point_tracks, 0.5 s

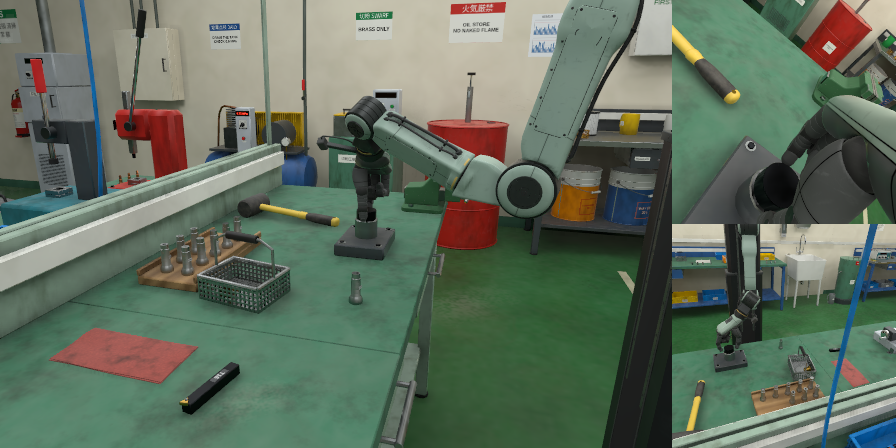R 74 -36 1166, 0 95 31, 25 -30 92, 37, tips 19 18 149, 20 94 150, 8 53 90, -13 49 80. Camera 1235, 0 -95 -30
0: (366.4, 159.4, 1.129)
1: (363.0, 211.4, 1.140)
2: (367.6, 205.2, 1.192)
3: (0.019, 0.018, 0.149)
4: (0.020, 0.094, 0.150)
5: (0.008, 0.053, 0.090)
6: (-0.013, 0.049, 0.080)

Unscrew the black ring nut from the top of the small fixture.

0: (366.4, 159.1, 1.129)
1: (363.7, 210.6, 1.144)
2: (367.4, 205.5, 1.187)
3: (0.019, 0.026, 0.149)
4: (0.020, 0.086, 0.150)
5: (0.007, 0.052, 0.090)
6: (-0.013, 0.049, 0.079)
